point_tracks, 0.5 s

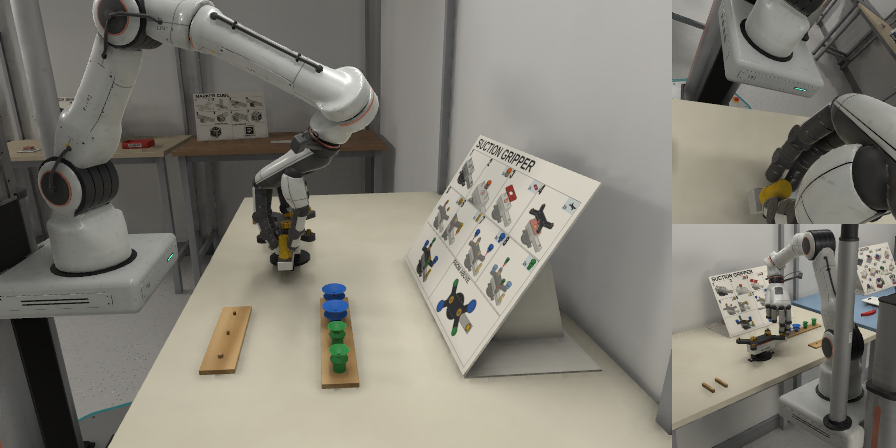R -98 28 904, 3 95 32, -83 -16 53, 15, tips 21 48 177, 35 84 178, 9 85 178, -15 61 79, -31 59 72. Base. Camera 1253, -2 -95 -31
0: (279.5, 176.2, 0.865)
1: (290.7, 239.6, 0.894)
2: (276.6, 236.4, 0.913)
3: (0.021, 0.048, 0.177)
4: (0.035, 0.084, 0.178)
5: (0.009, 0.085, 0.178)
6: (-0.015, 0.061, 0.079)
7: (-0.031, 0.059, 0.072)
base: (0.000, 0.000, 0.000)

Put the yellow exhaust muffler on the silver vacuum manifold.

0: (279.5, 176.0, 0.867)
1: (295.2, 235.8, 0.914)
2: (271.4, 239.7, 0.896)
3: (0.021, 0.042, 0.177)
4: (0.034, 0.090, 0.178)
5: (0.009, 0.091, 0.177)
6: (-0.014, 0.057, 0.087)
7: (-0.030, 0.056, 0.079)
